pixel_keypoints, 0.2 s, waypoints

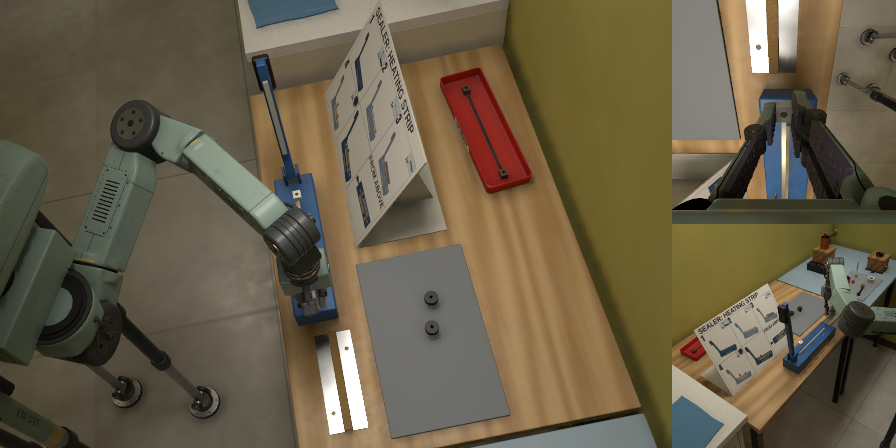R -41 142 1356, 12 50 86, -98 20 2, 15. Base. Camera 1351, -12 -49 -86

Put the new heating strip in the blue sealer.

R462556522478597520468601520 B501500500
